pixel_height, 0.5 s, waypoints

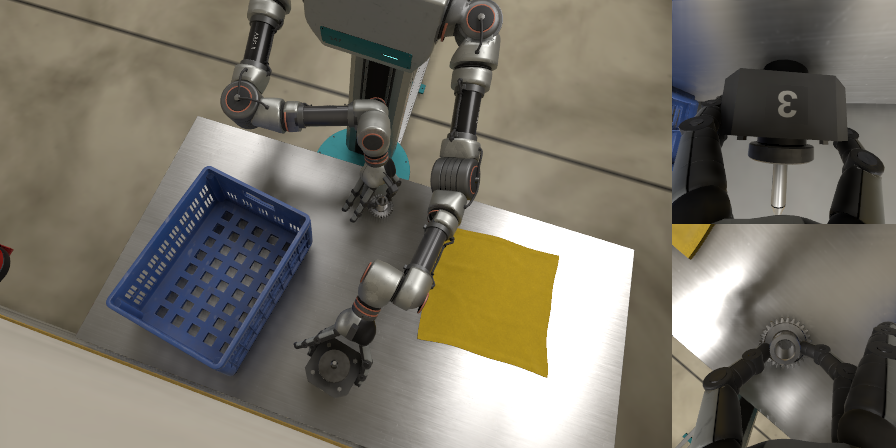R 140 1148 554, 16 94 -30, -88 0 -48, 29, tips 0 -23 145, 23 99 132, 0 24 146, -23 99 132. L 16 1116 119, -40 61 -68, 86 0 -51, 106, tips 0 61 146, 23 -67 149, 0 -63 147, -23 -97 134. Base. Camera 1187, 1 92 39, 100 -1 0

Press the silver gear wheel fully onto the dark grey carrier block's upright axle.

R380199039500500500483t500528486i500490508m500456476r500490508 L336364071501499500485t500462499i500524504m500534501r500507505 B499500500
